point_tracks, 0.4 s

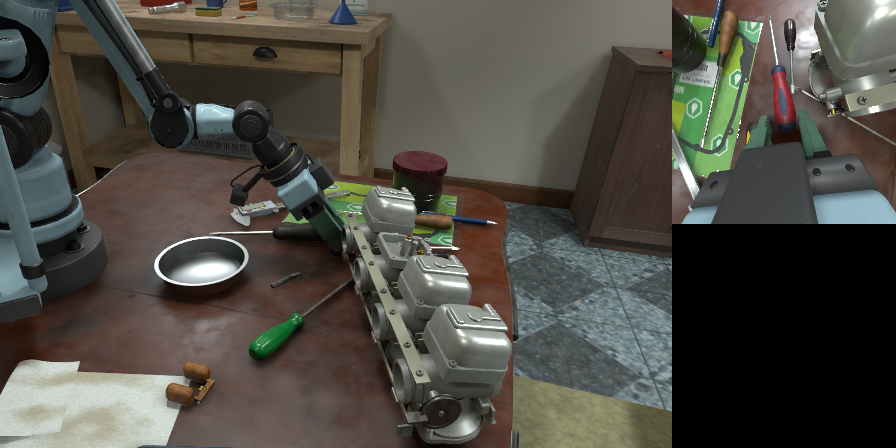R 1 14 779, 54 71 45, 10 48 -87, 41. Camera 424, 3 -88 -48
0: (290.5, 173.1, 0.724)
1: (333.9, 222.6, 0.805)
2: (338.0, 242.2, 0.752)

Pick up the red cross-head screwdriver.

0: (299.6, 185.0, 0.734)
1: (341.6, 233.0, 0.815)
2: (346.0, 253.0, 0.762)
